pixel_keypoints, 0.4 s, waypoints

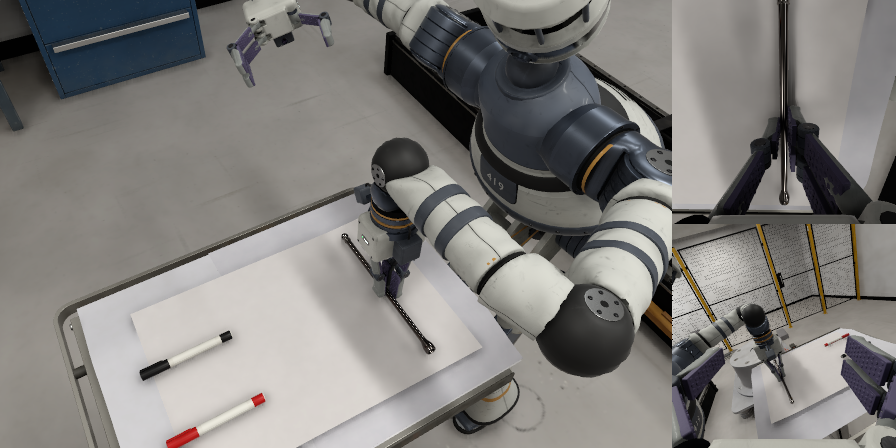R -72 -242 852, 24 76 -60, -93 36 10, 120. L 74 88 863, -1 68 73, 87 -35 34, 8. Camera 1512, -1 -67 -74

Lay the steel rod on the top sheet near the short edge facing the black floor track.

R437187500 L555507501555583500541592502
